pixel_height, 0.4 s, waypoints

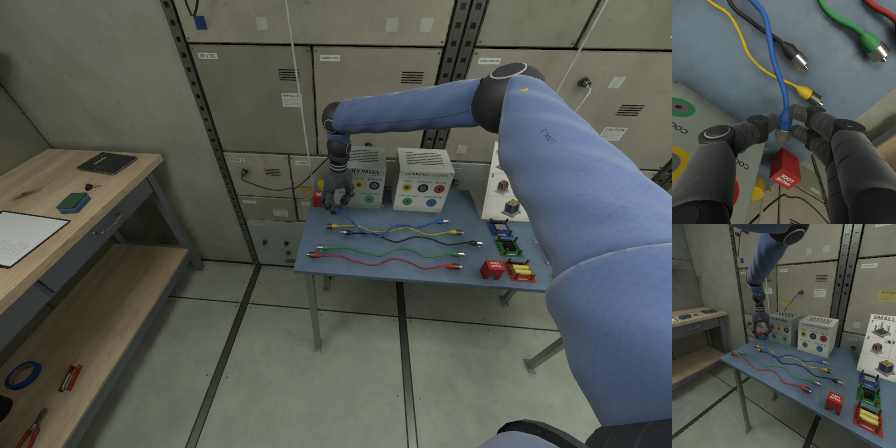R 3 681 798, -2 100 4, -85 1 -52, 12, tips 0 -17 175, 15 15 177, -15 19 178. Base. Camera 758, 0 70 72, 100 0 0

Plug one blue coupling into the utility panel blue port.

R344206072501549500488t500514495i500489496m500486495 B500500500
